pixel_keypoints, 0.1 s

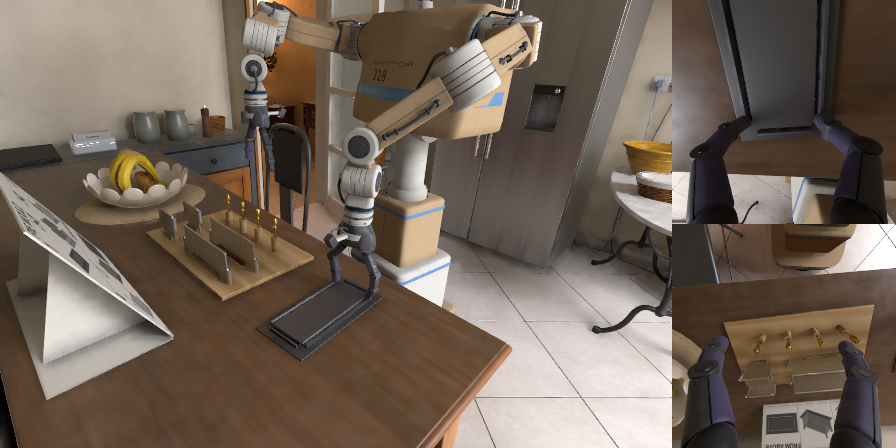R -212 -176 1025, -3 91 42, 58 36 -73, 126, tips 0 -74 146, 0 74 147. L 33 131 810, -7 93 37, -74 -30 60, 75, tips 0 44 146, 0 -48 147. Base. Camera 481, 3 -91 -42

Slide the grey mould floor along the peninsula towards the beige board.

R420337500412395500435413500 L515504547499565544524585555t500485498i500531495
